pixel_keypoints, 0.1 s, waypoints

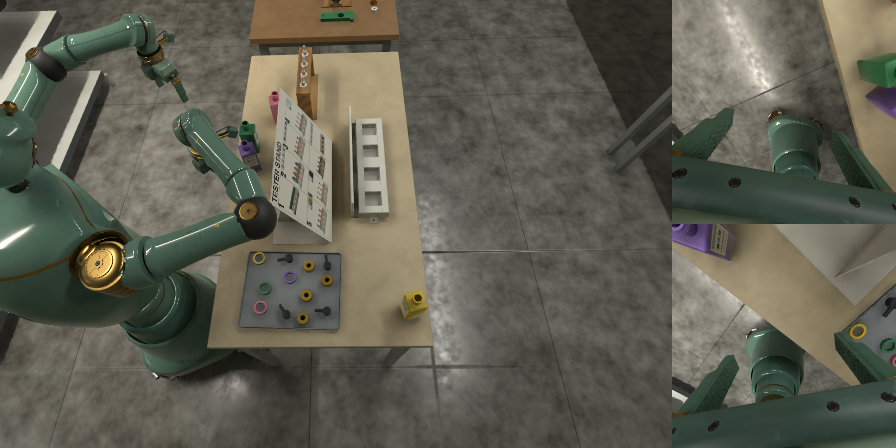R -334 -135 1043, 3 45 89, 80 53 -30, 110. L -533 -434 1165, 3 45 89, 80 53 -30, 110. Base. Camera 1071, -3 -45 -89

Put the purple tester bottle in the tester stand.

R371390501 L318252500 B532550449
